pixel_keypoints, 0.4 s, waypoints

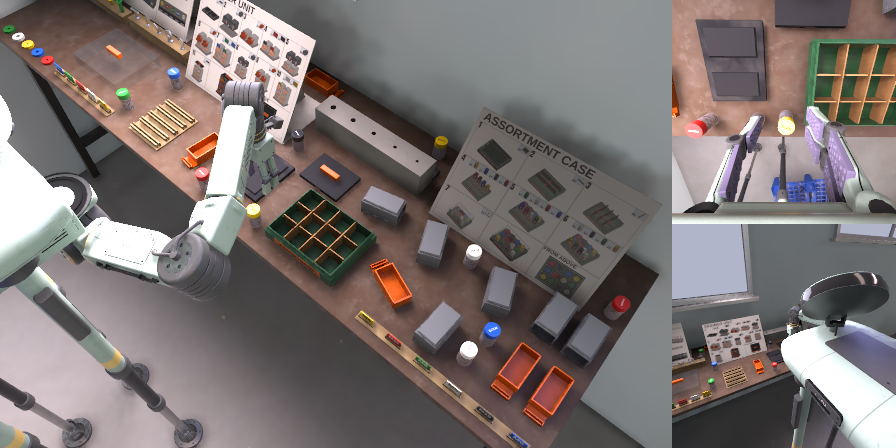R -179 -111 1278, 1 56 83, 75 55 -37, 56. Base. Camera 1143, 0 -56 -83

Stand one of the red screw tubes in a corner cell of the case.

R356347539357386536377410537
